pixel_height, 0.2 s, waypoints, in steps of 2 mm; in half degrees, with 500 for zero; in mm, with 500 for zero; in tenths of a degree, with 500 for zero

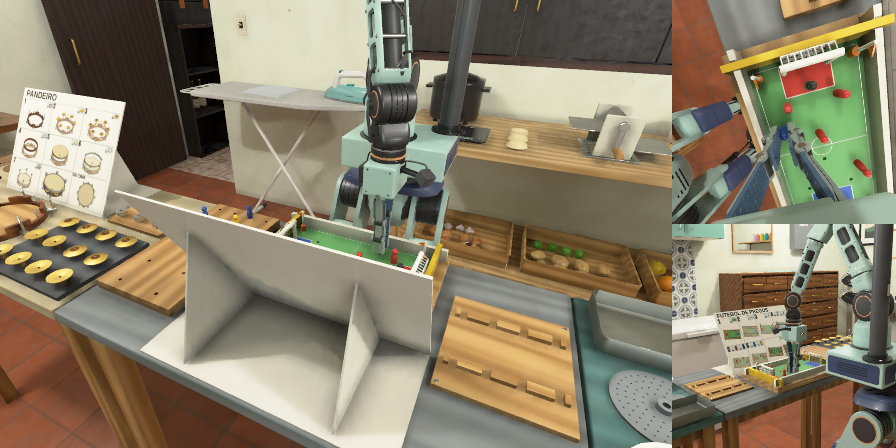R 98 419 648, 0 100 0, -43 0 -90, 13. Base. Camera 1296, 1 50 86, 100 -1 0

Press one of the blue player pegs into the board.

R379242437500500500487 B500500500
